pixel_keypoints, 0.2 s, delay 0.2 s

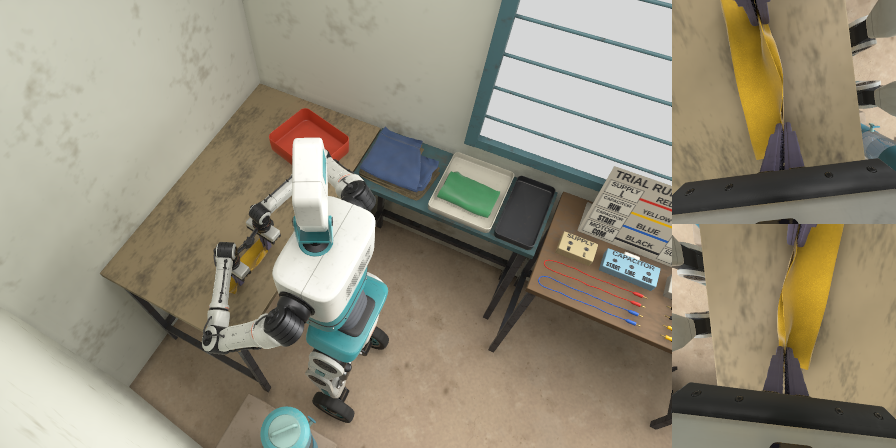R -277 87 2037, -2 48 88, -83 -50 26, 4. L -372 221 1960, 1 50 87, 82 49 -29, 3. Base. Camera 2596, -4 -52 -85

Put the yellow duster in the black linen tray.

R425504491432529491425521492 L396559491403580492400577490
